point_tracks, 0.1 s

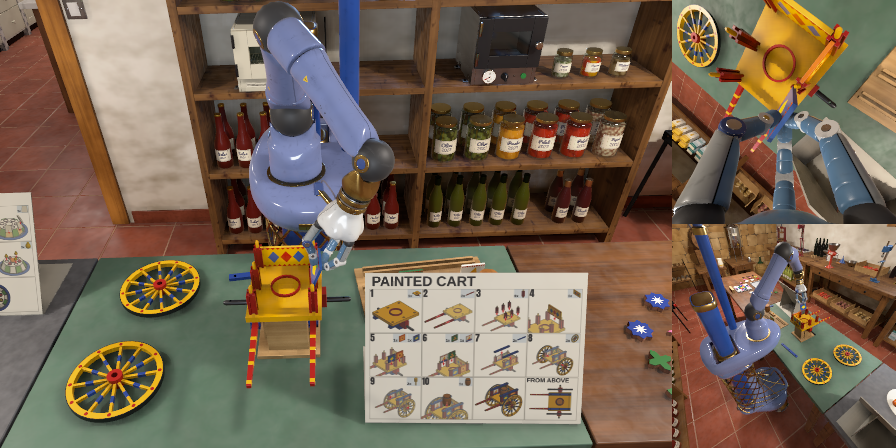R -29 74 1045, -37 73 57, 92 23 31, 1, tips 0 -12 146, 5 4 146, -5 4 146. Base. Camera 937, -2 -80 -60
0: (343.3, 215.6, 0.977)
1: (315.5, 258.7, 1.042)
2: (325.4, 260.9, 1.049)
3: (0.000, -0.012, 0.146)
4: (0.005, 0.004, 0.146)
5: (-0.005, 0.004, 0.146)
base: (0.000, 0.000, 0.000)

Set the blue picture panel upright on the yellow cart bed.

0: (343.6, 215.6, 0.979)
1: (315.3, 259.3, 1.042)
2: (326.6, 261.8, 1.049)
3: (0.000, 0.003, 0.138)
4: (-0.011, -0.006, 0.133)
5: (0.011, -0.006, 0.134)
